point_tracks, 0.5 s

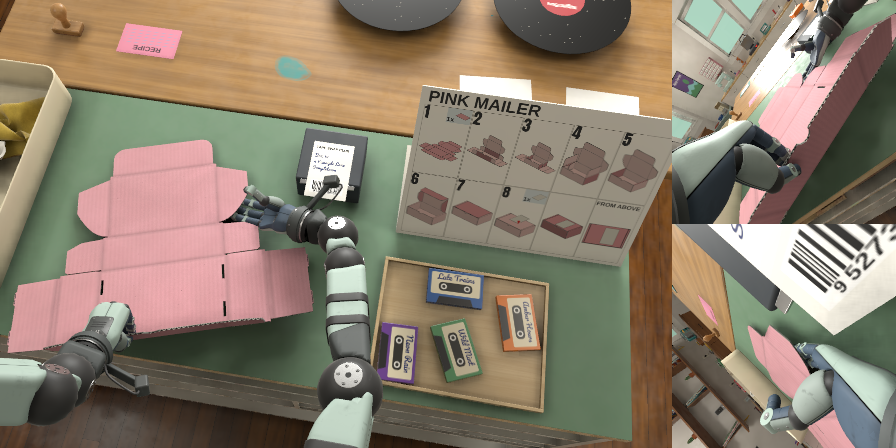R -173 -59 1126, -83 -51 -22, -37 20 91, 81, tips 14 17 91, 20 112 91, 4 114 97, -13 111 92. L -330 173 997, -1 35 94, -4 93 -35, 0, tips 13 -30 103, 17 -40 105, 4 -39 103, -9 -36 101. Base. Camera 1100, 1 -38 -92
0: (295.5, 224.0, 1.153)
1: (245.6, 183.1, 1.080)
2: (233.0, 197.0, 1.172)
3: (0.014, 0.017, 0.091)
4: (0.020, 0.112, 0.091)
5: (0.004, 0.114, 0.097)
6: (-0.013, 0.111, 0.092)
10: (102.4, 315.0, 0.884)
11: (127.0, 337.4, 0.993)
12: (128.9, 325.0, 1.000)
13: (0.013, -0.030, 0.103)
14: (0.017, -0.040, 0.105)
15: (0.004, -0.039, 0.103)
16: (-0.009, -0.036, 0.101)
base: (0.000, 0.000, 0.000)

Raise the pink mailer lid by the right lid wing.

0: (295.2, 224.2, 1.153)
1: (245.3, 183.3, 1.080)
2: (232.7, 197.1, 1.171)
3: (0.013, 0.018, 0.091)
4: (0.021, 0.114, 0.088)
5: (0.004, 0.114, 0.098)
6: (-0.013, 0.110, 0.092)
10: (111.5, 323.6, 0.922)
11: (134.8, 344.4, 1.030)
12: (136.7, 332.3, 1.037)
13: (0.014, -0.052, 0.093)
14: (0.016, -0.024, 0.096)
15: (0.004, -0.034, 0.100)
16: (-0.009, -0.033, 0.100)
